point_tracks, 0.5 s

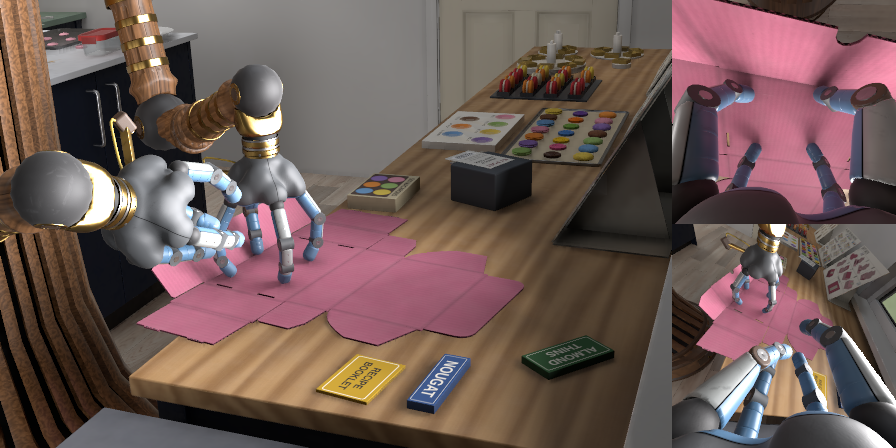R -163 1 1240, 46 13 88, 76 46 -46, 11, tips 0 3 175, 45 0 189, -1 34 190, -32 3 190. L -109 57 1592, 5 94 34, -38 -29 87, 116, tips 0 68 179, 68 0 179, 0 -68 179, -68 0 179. Base. Camera 1411, -5 -94 -34
0: (149.9, 210.8, 1.135)
1: (200.1, 218.0, 1.247)
2: (217.0, 229.1, 1.233)
3: (0.000, 0.003, 0.175)
4: (0.045, 0.000, 0.189)
5: (-0.001, 0.034, 0.190)
6: (-0.032, 0.003, 0.190)
10: (263.4, 188.6, 1.551)
11: (256.2, 244.7, 1.651)
12: (282.9, 271.5, 1.532)
13: (0.000, 0.068, 0.179)
14: (0.068, 0.000, 0.179)
15: (0.000, -0.068, 0.179)
16: (-0.068, 0.000, 0.179)
base: (0.000, 0.000, 0.000)

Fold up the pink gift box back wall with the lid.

0: (149.9, 210.9, 1.135)
1: (193.3, 213.7, 1.253)
2: (224.0, 233.8, 1.227)
3: (0.000, -0.024, 0.184)
4: (0.060, 0.000, 0.186)
5: (-0.001, 0.035, 0.191)
6: (-0.032, 0.003, 0.189)
10: (263.4, 188.6, 1.551)
11: (256.2, 244.7, 1.651)
12: (282.9, 271.6, 1.532)
13: (0.000, 0.067, 0.179)
16: (-0.067, 0.000, 0.179)
